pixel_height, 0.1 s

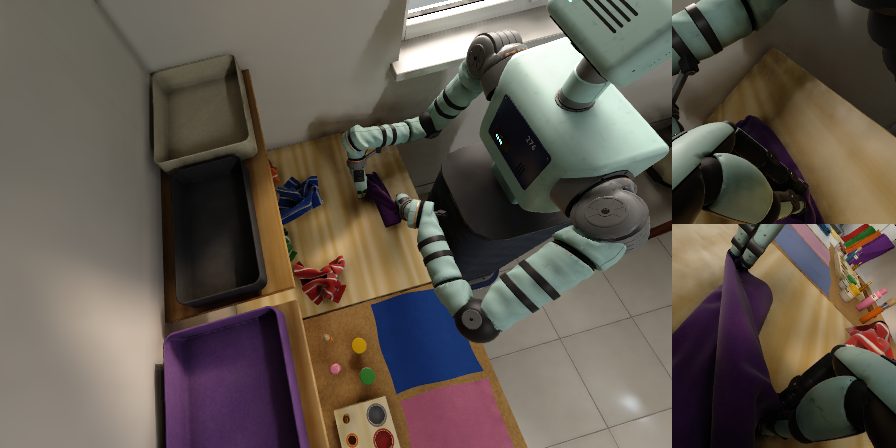R 27 938 519, 0 100 0, 4 0 -100, 0, tips 13 34 106, 19 42 105, 5 40 106. L 157 909 433, 0 100 0, 31 0 -95, 0, tips 11 -34 104, 18 -41 105, 4 -40 106. Base. Camera 955, -6 92 40, 100 7 0

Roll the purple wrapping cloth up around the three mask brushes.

R361192026t501518494i498490496m499493496 L401210046t504481492i498514494m500509495 B500500500
